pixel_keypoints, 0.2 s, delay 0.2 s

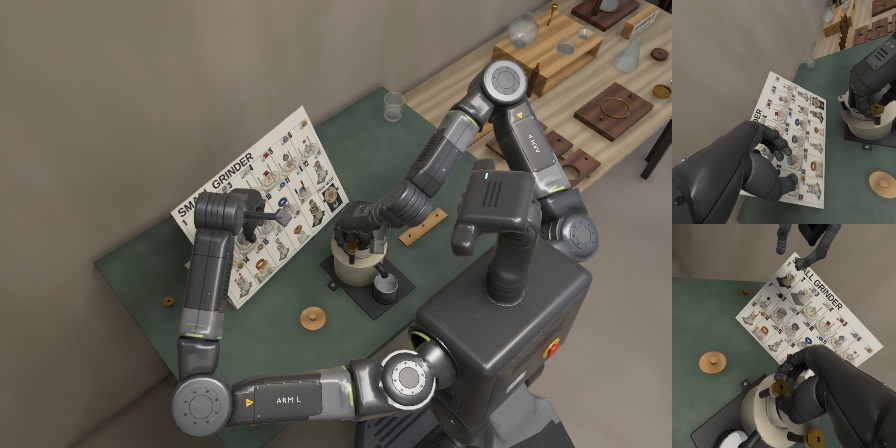R 39 46 1305, 1 57 82, -89 -36 26, 12, tips 9 35 122, 26 63 125, 6 61 124, -10 42 56, -22 42 51. L -167 10 1198, 1 57 82, -9 82 -57, 26, tips 16 -27 124, 24 -67 126, 6 -68 125, -10 -40 66, -22 -39 60. Base. Camera 2078, -1 -57 -82

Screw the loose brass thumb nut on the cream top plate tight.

R518483499520535499513527499t517525490i495484494m500488494r500500500l500500500 L409453499416523498419491501t500500500i500500500m500500500r500499499l500500500 B500500500
